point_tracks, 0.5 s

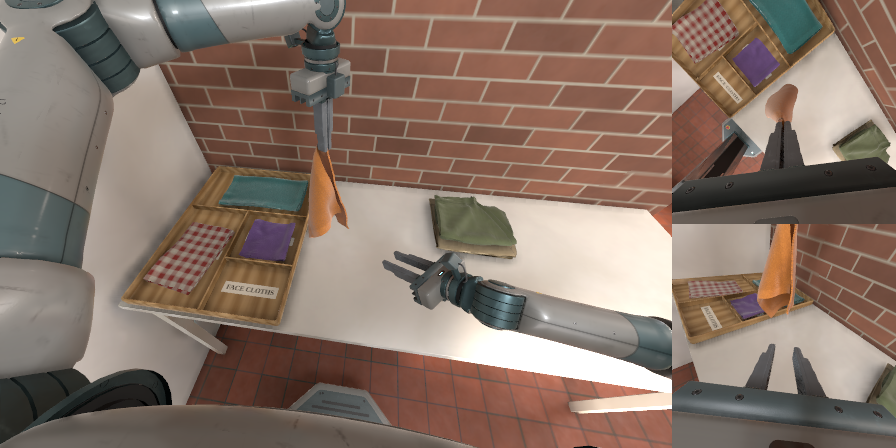R 154 98 650, -51 -17 84, 78 -51 37, 33. L -28 -192 586, 0 64 77, 62 -60 51, 3. Base. Head 8 50. Camera 1578, 0 -64 -77
0: (430.0, 275.6, 0.549)
1: (385.3, 265.4, 0.640)
2: (399.0, 254.2, 0.660)
10: (321.5, 91.1, 0.494)
11: (326.5, 141.6, 0.591)
12: (320.5, 145.7, 0.580)
base: (0.000, 0.000, 0.000)
head: (0.138, 0.872)

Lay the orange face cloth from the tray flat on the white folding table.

0: (404.7, 281.8, 0.550)
1: (363.8, 263.0, 0.636)
2: (378.3, 253.8, 0.654)
10: (318.4, 87.7, 0.504)
11: (322.2, 137.8, 0.602)
12: (319.7, 142.1, 0.590)
